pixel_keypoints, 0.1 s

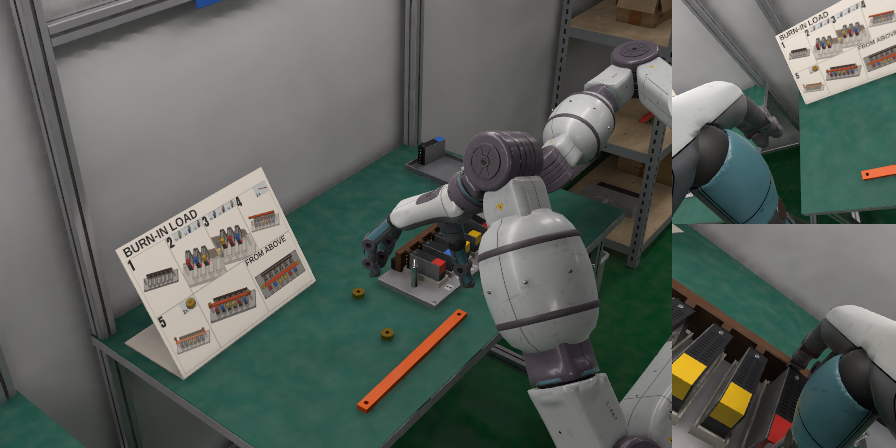R 348 -7 2030, -12 74 67, -76 -50 41, 60, tips 22 5 153, 21 116 156, 9 56 79. L 133 71 1288, 4 84 54, 93 17 -32, 119, tips 21 14 152, 30 -130 154, 6 -130 154. Base. Camera 1176, -3 -84 -54

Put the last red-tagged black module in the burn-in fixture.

R650439501654508500625482502t500494500i500506499m500500501 L586468500 B500500500
